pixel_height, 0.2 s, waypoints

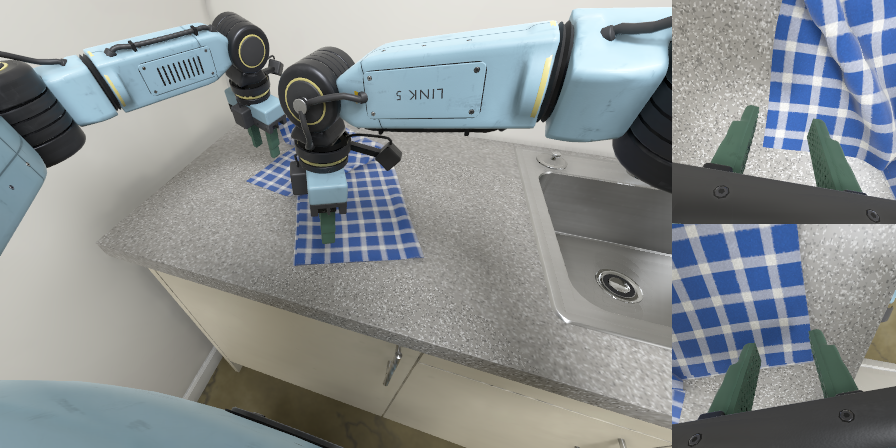R -15 324 310, 1 100 0, 12 0 -99, 44. L -155 325 549, -2 98 18, 79 13 -60, 44. Camera 396, 0 72 69, 100 0 0

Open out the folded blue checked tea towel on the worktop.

R318226061500504501500 L263154067486490498500
